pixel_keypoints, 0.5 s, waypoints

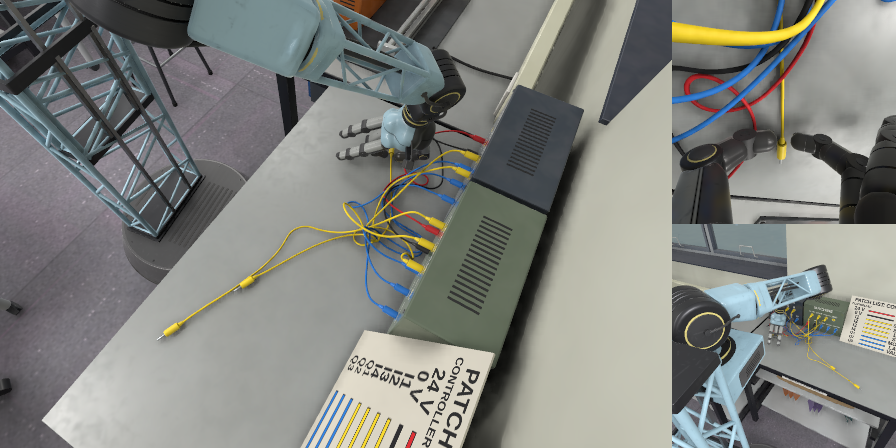R 137 -168 886, -14 29 95, -98 -17 -9, 16, tips 0 -21 158, 30 124 157, 0 18 160, -30 124 157. Camera 712, 3 -46 -89

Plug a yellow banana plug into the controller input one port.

R569361504561401504544396503t500500501i500501500m500501500r500501499
